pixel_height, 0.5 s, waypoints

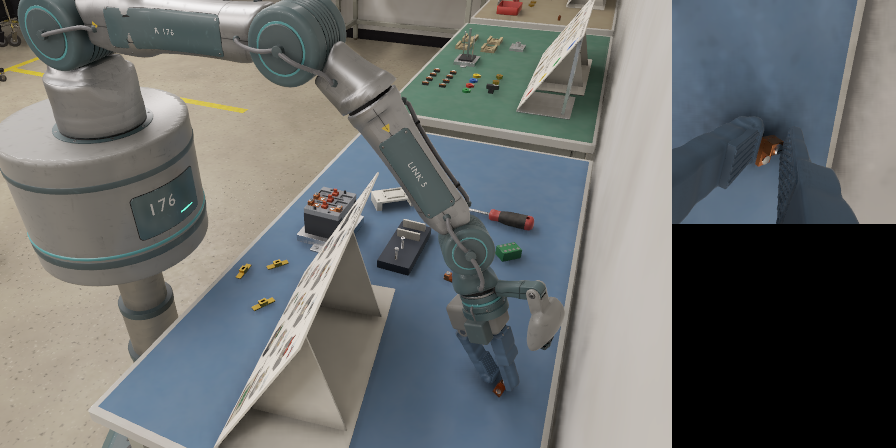R 264 709 575, 33 91 -26, 70 -42 -57, 19. Base. Camera 732, -1 57 82, 100 2 0

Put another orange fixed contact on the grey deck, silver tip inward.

R504378017501500501500 B500500500
